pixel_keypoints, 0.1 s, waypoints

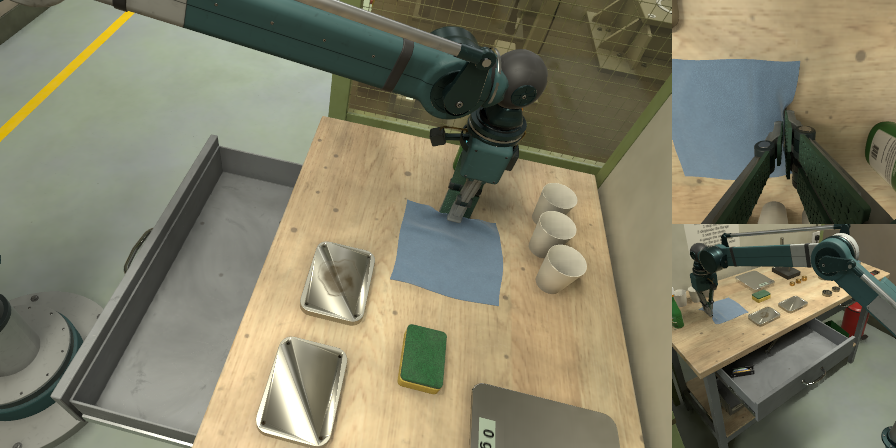R 239 -26 933, -9 62 78, 24 -75 62, 2. Camera 870, 9 -62 -78

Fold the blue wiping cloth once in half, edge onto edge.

R638410467618481472619472468
